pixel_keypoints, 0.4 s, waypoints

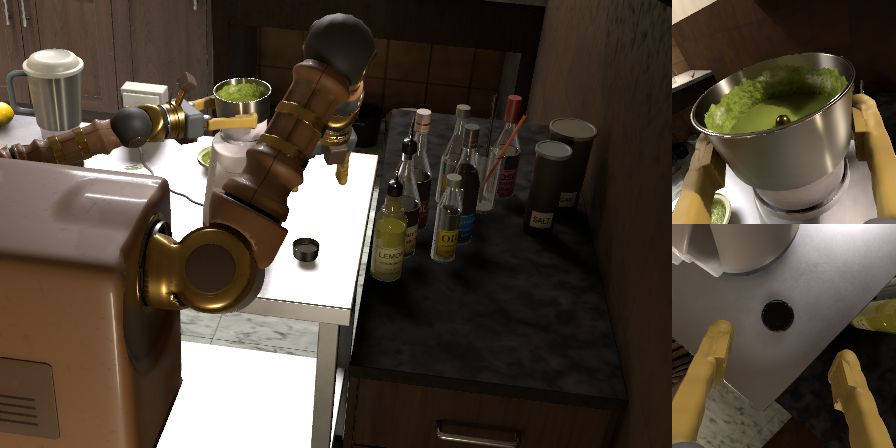R -33 -82 1634, -20 62 76, 92 -15 36, 78. L -188 -214 1705, 82 -21 54, 57 45 -68, 97. Camera 1857, 6 -85 -52

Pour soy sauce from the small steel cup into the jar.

R494362500 L342343500414345502386313498
